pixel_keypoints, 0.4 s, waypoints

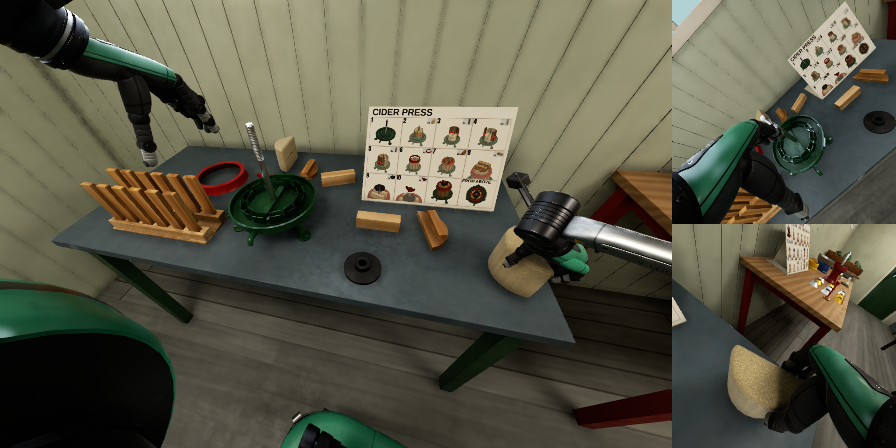R 419 84 493, 7 55 83, 100 -4 -6, 51, tips 15 5 124, 21 71 126, 4 71 126, -13 71 122, -28 71 110. L -241 -132 360, 7 71 70, -39 67 -64, 96, tips 15 12 123, 21 -106 124, 4 -106 125, -13 -107 122, -28 -104 102. Base. Camera 517, -7 -71 -70

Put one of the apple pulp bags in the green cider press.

R735514501678557500704555502t504548489i499482494m501492496r501495499l501498500 L295231500 B500500500
